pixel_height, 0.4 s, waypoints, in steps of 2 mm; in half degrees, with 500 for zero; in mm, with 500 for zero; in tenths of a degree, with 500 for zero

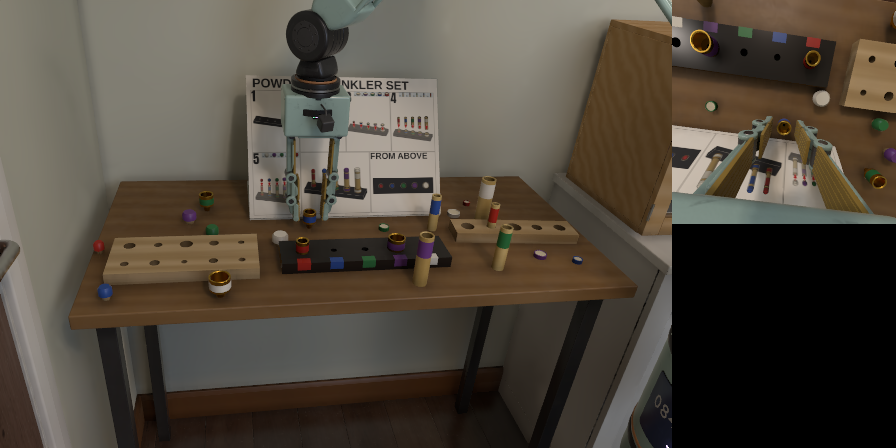R -20 519 1004, 0 100 0, -99 0 -17, 45. Base. Camera 1368, 3 48 87, 100 -6 0

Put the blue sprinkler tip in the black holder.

R309208422500500500500 B500500500
